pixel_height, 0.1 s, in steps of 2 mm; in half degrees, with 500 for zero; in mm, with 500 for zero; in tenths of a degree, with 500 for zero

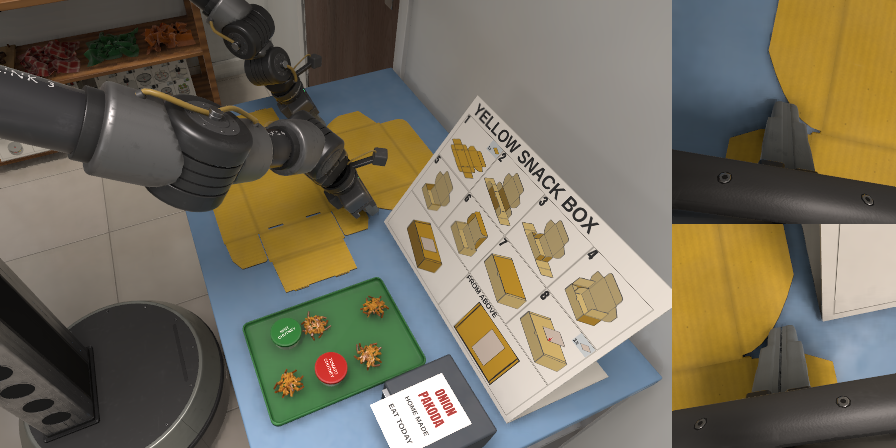R 71 713 635, 49 85 20, 37 0 -93, 0. L -40 713 907, 48 85 20, 38 0 -92, 0. Base. Camera 1528, 0 77 64, 100 0 0

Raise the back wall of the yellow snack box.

R366202408498500505505 L319126408498500505500 B500500500
